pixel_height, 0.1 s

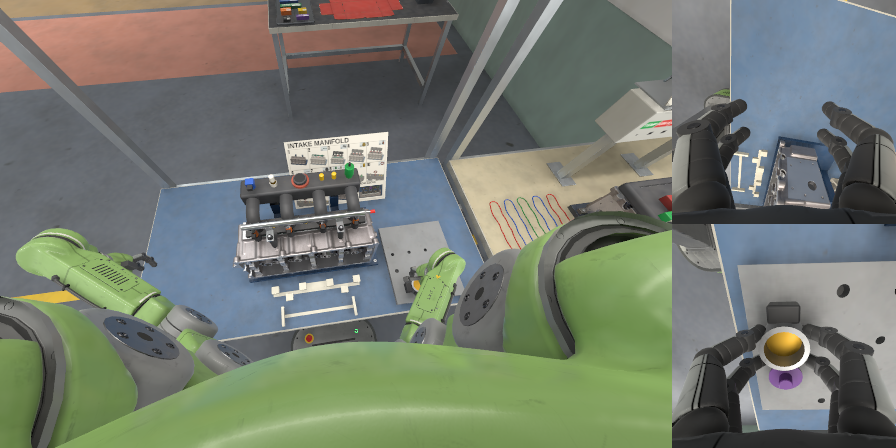R 310 897 198, 1 100 0, -15 1 99, 39, tips 19 -27 146, 18 28 146, -18 26 146, -18 -26 146. L -554 699 164, 1 100 0, -32 0 95, 84, tips 18 50 146, 18 -50 147, -18 -50 147, -18 50 147. Base. Camera 936, 0 89 45, 100 0 0

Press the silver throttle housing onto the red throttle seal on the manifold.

R418284040500500500484t500521493i500467487m500470488r500531488 L145281237500500500501t500500500i500500500m500500500r500500500 B500500500
